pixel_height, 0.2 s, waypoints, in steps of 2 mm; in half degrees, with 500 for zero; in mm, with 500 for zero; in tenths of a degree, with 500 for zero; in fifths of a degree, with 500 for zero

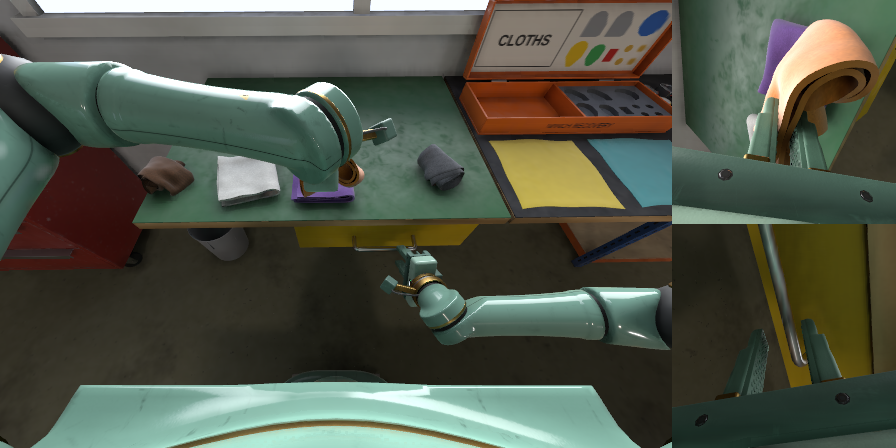R 164 560 262, -15 57 81, 0 -82 58, 32. L -21 307 337, 0 75 66, 1 66 -75, 12. Base. Head 0 57. Camera 1279, 0 84 54, 100 0 0

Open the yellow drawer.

R398253356500500500501 L323158486501500500495 E501500
